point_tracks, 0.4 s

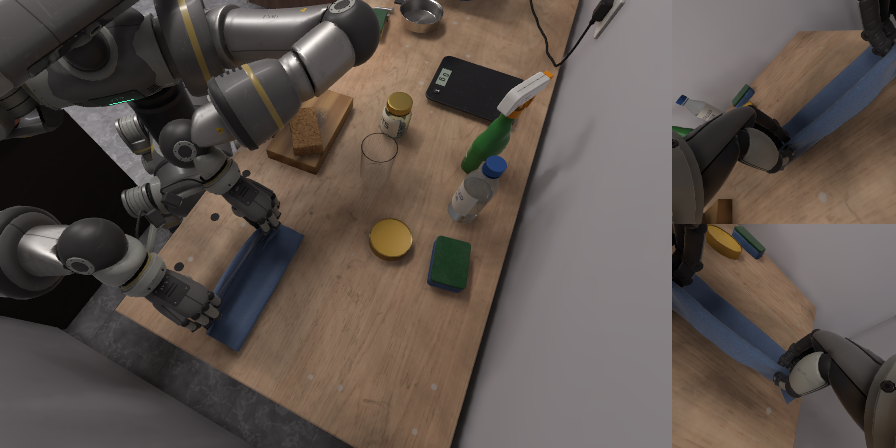R -218 136 580, 1 45 90, 89 40 -22, 0, tips 13 36 102, 18 48 104, 4 48 104, -10 46 102, -23 47 92. L -144 5 648, 2 44 90, -89 -41 22, 0, tips 13 -36 102, 18 -49 105, 3 -49 104, -10 -45 103, -23 -48 92. Camera 632, 1 -43 -90
0: (176.9, 282.3, 0.473)
1: (202.5, 300.0, 0.582)
2: (212.0, 305.3, 0.578)
3: (0.013, 0.036, 0.102)
4: (0.018, 0.048, 0.104)
5: (0.004, 0.048, 0.104)
6: (-0.010, 0.046, 0.102)
7: (-0.023, 0.047, 0.092)
10: (242.9, 193.3, 0.540)
11: (254.9, 223.5, 0.650)
12: (263.8, 227.9, 0.645)
13: (0.013, -0.036, 0.102)
14: (0.018, -0.049, 0.105)
15: (0.003, -0.049, 0.104)
16: (-0.010, -0.045, 0.103)
17: (-0.023, -0.048, 0.092)

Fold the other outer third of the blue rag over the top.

0: (203.3, 297.4, 0.471)
1: (223.9, 312.3, 0.581)
2: (233.8, 317.9, 0.576)
3: (0.013, 0.039, 0.101)
4: (0.018, 0.045, 0.104)
6: (-0.010, 0.045, 0.102)
7: (-0.023, 0.046, 0.092)
10: (264.0, 204.3, 0.536)
11: (272.3, 232.8, 0.646)
12: (281.5, 237.2, 0.642)
13: (0.013, -0.039, 0.101)
14: (0.018, -0.046, 0.104)
15: (0.004, -0.049, 0.104)
